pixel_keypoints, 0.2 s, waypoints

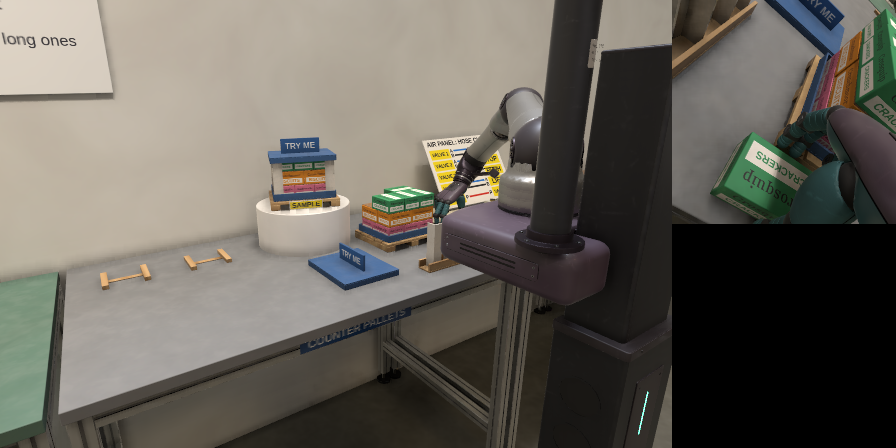R 375 -1 1376, 2 96 29, -85 17 -49, 69, tips 15 4 125, 24 89 125, 6 87 125, -10 40 66, -21 39 60. Base. Camera 1275, -3 -96 -29

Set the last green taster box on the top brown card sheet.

R615445500620496497604502502t500505500i500491500m500491500r500499500l500500499 B500500500
